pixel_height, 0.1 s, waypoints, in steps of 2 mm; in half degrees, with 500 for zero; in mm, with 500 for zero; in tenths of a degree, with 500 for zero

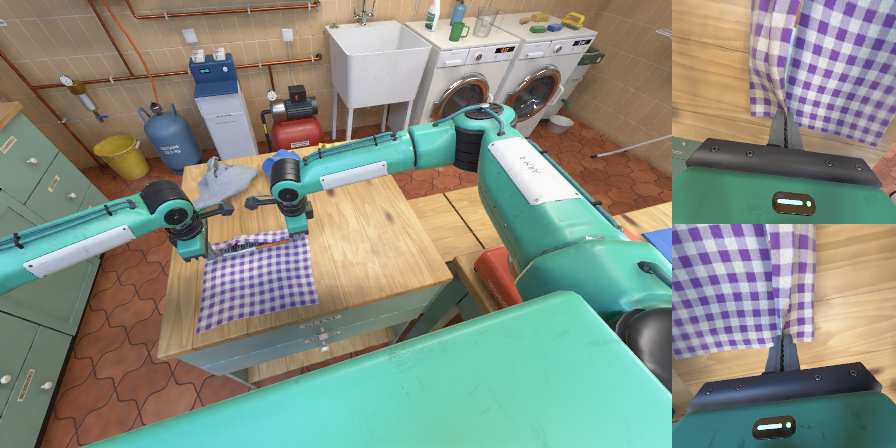R -103 568 415, -3 100 7, -28 -8 96, 2. L -324 569 350, -2 100 7, 28 7 -96, 2. Base. Camera 1429, 0 78 62, 100 0 0

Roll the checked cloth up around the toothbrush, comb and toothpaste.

R298236431504500501501 L209257431507500502501 B501499500
